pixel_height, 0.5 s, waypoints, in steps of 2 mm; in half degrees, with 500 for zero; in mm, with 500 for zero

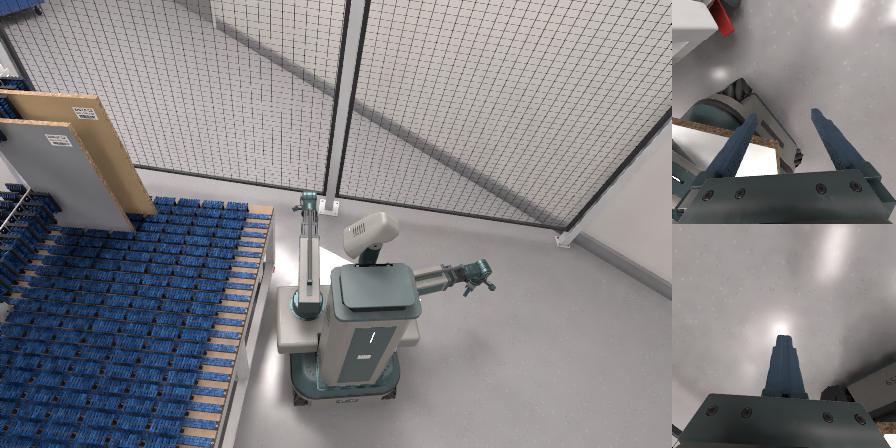R 831 1818 1026, 3 100 1, -64 3 -77, 0. L 52 1803 1293, 6 94 -35, 40 29 87, 80. Camera 2076, 8 79 61, 99 -10 0

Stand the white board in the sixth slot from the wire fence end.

R465293129 L308238138494459506500
